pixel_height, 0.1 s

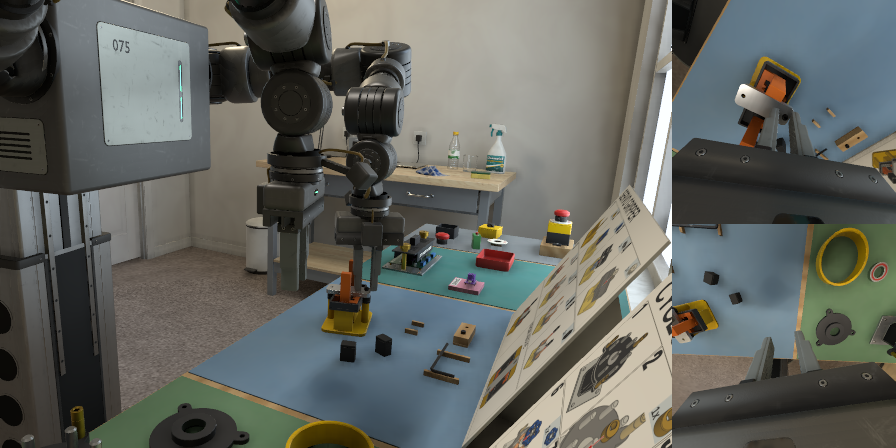R -44 201 577, 0 100 0, -19 0 -98, 30. L 62 284 787, 0 100 0, 100 0 7, 16. Base. Camera 361, 1 23 97, 100 -4 0

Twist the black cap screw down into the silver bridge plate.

R294274160500500500500 L366282078500443500500 B500500500
